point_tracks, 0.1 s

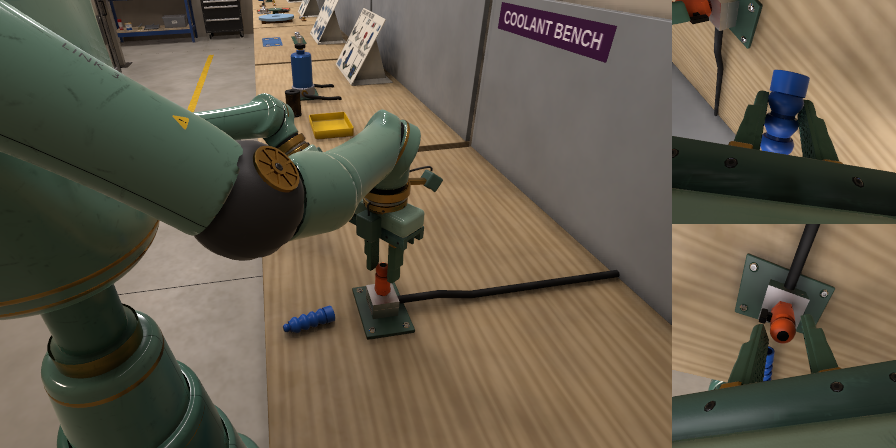R 75 70 684, 3 84 54, 68 38 -63, 34. L -7 -30 834, 57 81 11, -32 9 94, 31. Base. Camera 1388, -3 -84 -54
0: (384.1, 201.5, 0.619)
1: (369.7, 259.4, 0.701)
2: (395.0, 274.4, 0.667)
10: (295.7, 156.2, 0.820)
11: (327.7, 209.1, 0.858)
12: (335.8, 205.8, 0.810)
base: (0.000, 0.000, 0.000)

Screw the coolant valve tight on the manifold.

0: (384.2, 201.6, 0.620)
1: (377.4, 264.1, 0.691)
2: (386.8, 269.7, 0.678)
10: (295.7, 156.1, 0.820)
11: (330.0, 208.1, 0.843)
12: (333.2, 206.7, 0.824)
